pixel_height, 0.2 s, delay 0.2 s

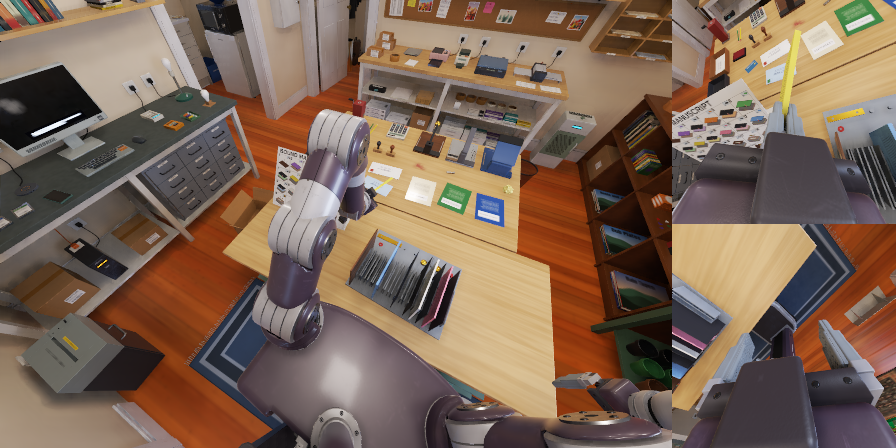R 521 610 -37, 1 100 0, 39 0 -92, 94. L 122 603 579, 35 55 76, 58 51 -64, 7. Base. Head 33 54. Camera 916, 0 81 59, 100 0 0

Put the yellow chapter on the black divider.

R584409306500500500500 L353195293535553507493 B500500500
